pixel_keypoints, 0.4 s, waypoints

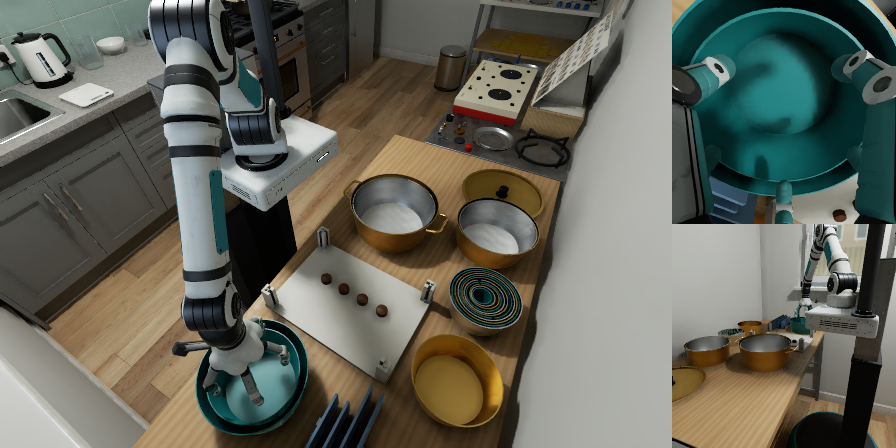R -182 295 705, 4 67 74, 73 -52 44, 130, tips 0 -73 147, 69 -23 147, 42 59 147, -43 59 147, -69 -22 147. Base. Camera 835, -3 -67 -74

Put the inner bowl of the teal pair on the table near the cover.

R404687545386759540445683540t500500500i501500500m501500500r500500500l499500500 B500500500
